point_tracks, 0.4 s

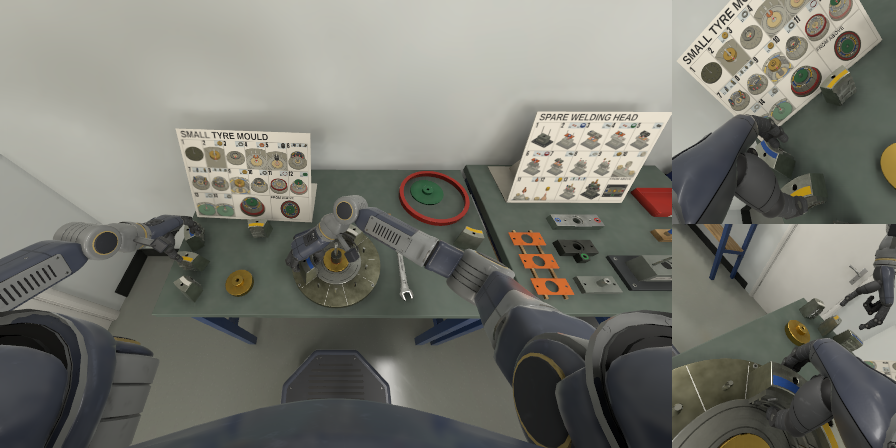R -85 119 698, -9 58 81, -95 20 -25, 42, tips 14 19 124, 22 76 126, 8 76 126, -10 43 56, -22 41 51. L -420 56 665, 0 56 83, -14 82 -56, 74, tips 15 -2 124, 24 -91 125, 6 -91 125, -10 -40 66, -21 -39 59. Base. Head 0 56. Camera 706, 0 -56 -83
0: (305.6, 242.5, 0.601)
1: (316.3, 260.7, 0.705)
2: (295.6, 265.9, 0.690)
3: (0.014, 0.019, 0.124)
4: (0.022, 0.076, 0.126)
5: (0.008, 0.076, 0.126)
6: (-0.010, 0.043, 0.056)
7: (-0.022, 0.041, 0.051)
10: (159.8, 218.1, 0.566)
11: (177.5, 257.8, 0.639)
12: (194.0, 229.0, 0.691)
13: (0.015, -0.002, 0.124)
14: (0.024, -0.091, 0.125)
15: (0.006, -0.091, 0.125)
16: (-0.010, -0.040, 0.066)
17: (-0.021, -0.039, 0.059)
base: (0.000, 0.000, 0.000)
head: (0.002, 0.972)

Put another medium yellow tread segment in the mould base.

0: (303.7, 231.9, 0.559)
1: (317.5, 252.4, 0.666)
2: (291.1, 258.8, 0.647)
3: (0.015, 0.011, 0.124)
4: (0.023, 0.081, 0.126)
5: (0.007, 0.081, 0.126)
6: (-0.010, 0.041, 0.064)
7: (-0.021, 0.039, 0.058)
10: (151.6, 228.6, 0.578)
11: (169.9, 266.5, 0.651)
12: (186.5, 237.5, 0.704)
13: (0.015, -0.003, 0.124)
15: (0.006, -0.092, 0.125)
16: (-0.010, -0.040, 0.065)
